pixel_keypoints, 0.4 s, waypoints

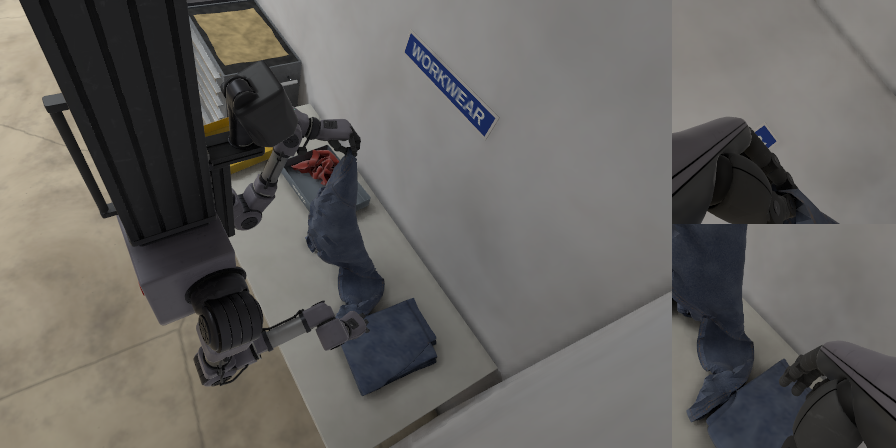R 32 348 1376, -11 54 84, 72 -54 44, 83, tips 15 -2 124, 25 96 126, 5 96 125, -15 95 122, -38 95 107. L 52 -222 1286, 49 46 74, -87 32 37, 0, tips 14 -39 124, 21 -50 125, 5 -51 126, -11 -47 122, -28 -48 109. Base. Camera 2415, 16 -56 -81

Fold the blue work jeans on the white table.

R514637500496672498520639502t500500500i500500500m500500500r500500500l500500500 L497326454517366453523361452t506464481i498522489m500512493r499499500l500499501 B500500500
